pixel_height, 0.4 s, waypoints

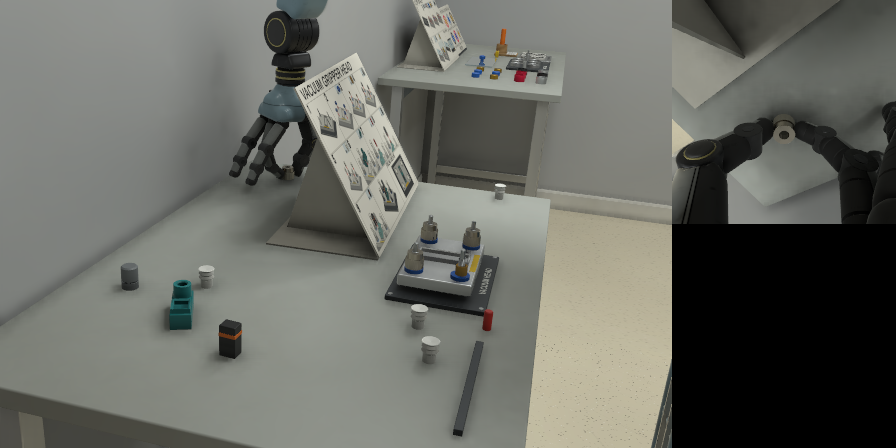R -78 459 1527, 0 100 0, -78 0 -63, 19, tips 0 -22 175, 30 108 169, 0 20 177, -30 108 169. Base. Camera 488, 2 35 93, 100 -5 0

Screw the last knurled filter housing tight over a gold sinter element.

R281149074500491500485t500524489i500490506m500464482r500490506
